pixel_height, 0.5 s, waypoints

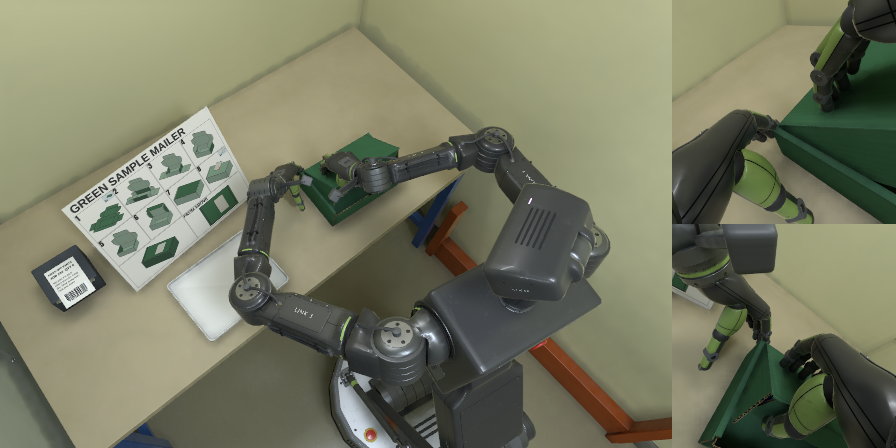R 90 1152 701, -6 99 9, -58 -11 81, 64, tips 14 6 124, 21 83 125, 4 86 125, -13 82 121, -27 82 109. L 3 1219 712, 42 91 3, 6 0 -100, 96, tips 15 12 123, 21 -106 124, 4 -106 126, -12 -107 122, -29 -104 102. Base. Camera 1280, 8 89 44, 100 -8 0

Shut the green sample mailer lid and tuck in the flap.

R333188096518501514485t501506500i500500500m500499501r500500500l500500500 L300188061500500500500t500500500i501508502m500500500r500500500l500500500 B500500500
